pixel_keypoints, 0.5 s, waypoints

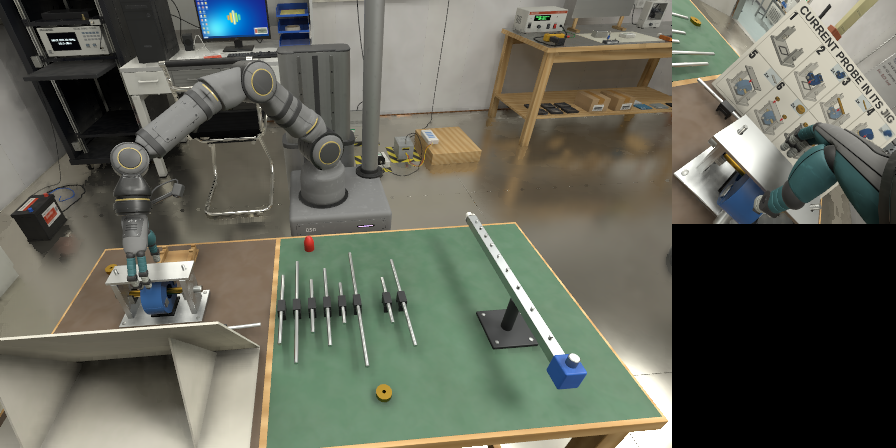R -369 93 752, 1 80 61, 8 60 -79, 62, tips 13 2 105, 18 77 105, 3 77 105. Base. Camera 637, -2 -80 -60

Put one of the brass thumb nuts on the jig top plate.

R304472438330531443319571446t500506500i500495500m500497500 B500500500
